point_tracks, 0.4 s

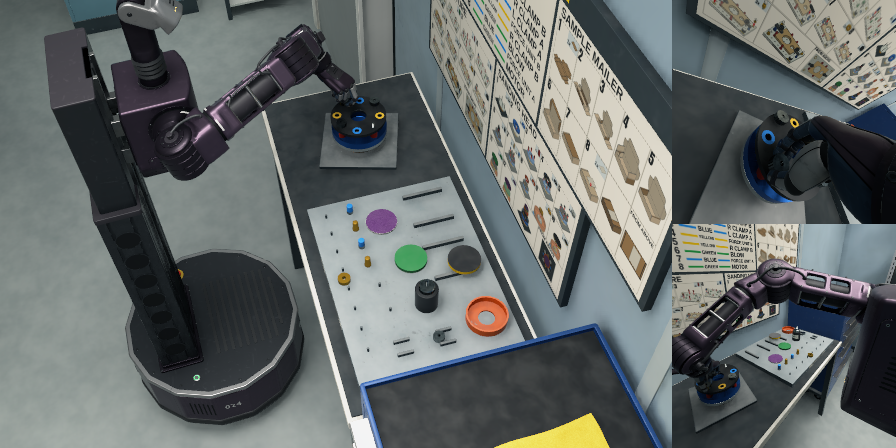R 20 -322 2123, 7 62 79, 90 31 -32, 17, tips 13 24 104, 21 53 106, 5 54 105, -8 35 47, -18 35 43. Base. Camera 1577, -7 -62 -78
0: (339.8, 63.3, 2.029)
1: (336.2, 97.1, 2.129)
2: (349.2, 100.8, 2.117)
3: (0.013, 0.024, 0.104)
4: (0.021, 0.053, 0.106)
5: (0.005, 0.054, 0.105)
6: (-0.008, 0.035, 0.047)
7: (-0.018, 0.035, 0.043)
base: (0.000, 0.000, 0.000)

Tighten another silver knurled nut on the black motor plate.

0: (339.8, 63.6, 2.028)
1: (336.2, 97.4, 2.128)
2: (348.9, 101.2, 2.117)
3: (0.013, 0.022, 0.104)
4: (0.021, 0.054, 0.106)
5: (0.005, 0.055, 0.105)
6: (-0.009, 0.036, 0.046)
